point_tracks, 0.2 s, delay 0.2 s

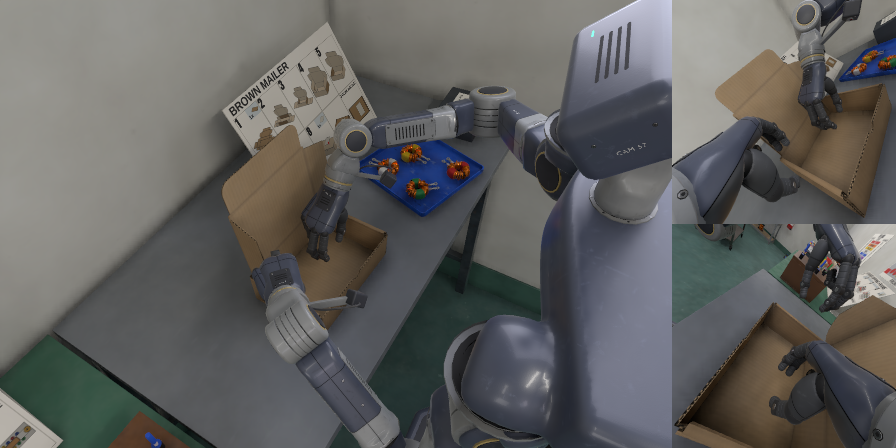R -10 46 1096, 6 66 75, -58 63 -51, 41, tips 15 21 124, 23 77 125, 6 76 125, -10 40 64, -21 40 58. L -88 113 946, -7 34 94, 29 91 -31, 47, tips 15 -16 124, 23 -78 126, 7 -78 125, -10 -40 66, -21 -39 59. Base. Camera 922, -6 -66 -75
0: (326.4, 206.0, 1.006)
1: (338.7, 235.4, 1.112)
2: (322.0, 254.0, 1.081)
3: (0.015, 0.021, 0.124)
4: (0.023, 0.077, 0.125)
5: (0.006, 0.076, 0.125)
6: (-0.010, 0.040, 0.064)
7: (-0.021, 0.040, 0.058)
10: (286.1, 267.7, 0.833)
11: (292.0, 302.0, 0.935)
12: (282.4, 267.5, 0.956)
13: (0.015, -0.016, 0.124)
14: (0.023, -0.078, 0.126)
15: (0.007, -0.078, 0.125)
16: (-0.010, -0.040, 0.066)
17: (-0.021, -0.039, 0.059)
base: (0.000, 0.000, 0.000)

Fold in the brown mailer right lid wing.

0: (350.2, 161.5, 1.002)
1: (353.7, 202.8, 1.096)
2: (341.8, 212.1, 1.073)
3: (0.016, 0.040, 0.121)
4: (0.023, 0.063, 0.124)
5: (0.006, 0.064, 0.123)
6: (-0.010, 0.040, 0.065)
7: (-0.021, 0.039, 0.058)
10: (294.8, 244.7, 0.860)
11: (302.0, 292.3, 0.947)
12: (300.1, 252.8, 0.984)
13: (0.015, -0.009, 0.124)
14: (0.023, -0.084, 0.125)
15: (0.007, -0.084, 0.125)
